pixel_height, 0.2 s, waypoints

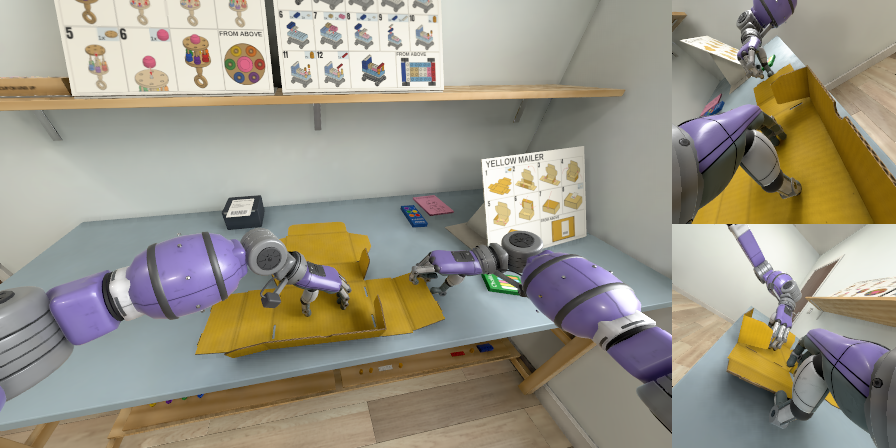R 205 440 352, -51 86 3, -86 -51 5, 26, tips 16 18 107, 16 74 107, 6 44 75, -10 40 66. L -25 462 314, 0 100 1, -96 0 -29, 66, tips 14 -6 125, 21 -88 126, 4 -85 125, -12 -89 122. Base. Head -6 35. Camera 479, 0 58 82, 100 0 0

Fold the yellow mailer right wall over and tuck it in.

R417283054500500514497t502504499i500500500m500500500r500500500 L324311004498500502504t501495500i500500500m500483502r500500500 B500500500
